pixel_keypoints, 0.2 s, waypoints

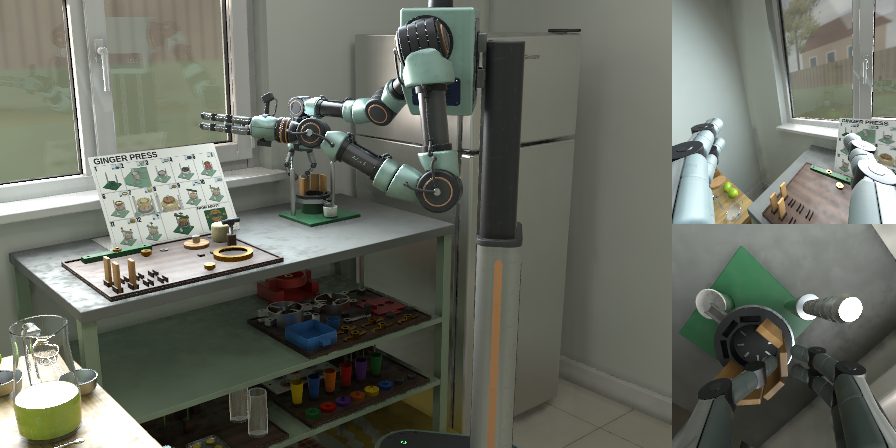R -122 -165 2601, -3 97 25, -99 -6 11, 14, tips 0 -16 145, 12 15 147, -12 15 147. L -277 -239 1804, -97 -13 21, 22 -8 97, 126, tips 0 75 145, 12 -74 147, -12 -74 147. Base. Camera 650, -1 -97 -26

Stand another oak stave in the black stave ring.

R464369498469421498457420499t500499500i500501500m500501500 L431356500394351500371346500 B500500500
